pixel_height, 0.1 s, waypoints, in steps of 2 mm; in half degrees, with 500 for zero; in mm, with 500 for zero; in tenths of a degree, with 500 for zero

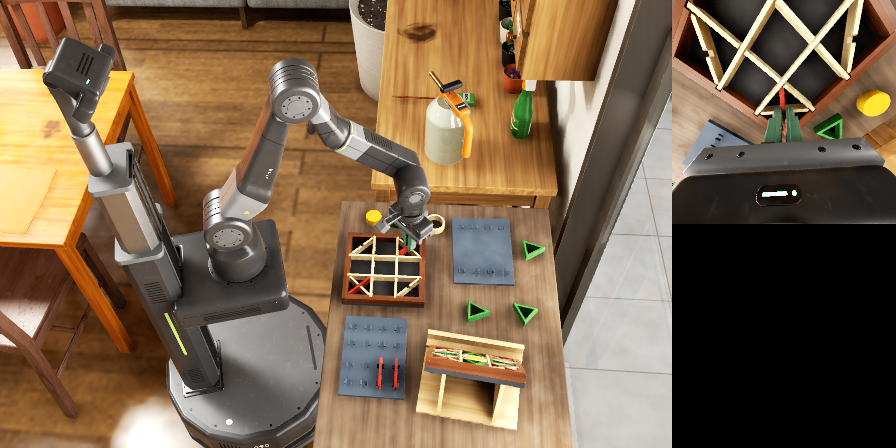R 102 1476 1052, 0 100 0, -65 0 76, 5. Base. Camera 2343, -5 79 61, 100 6 0

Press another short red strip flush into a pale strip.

R409243433500500500495 B501500500
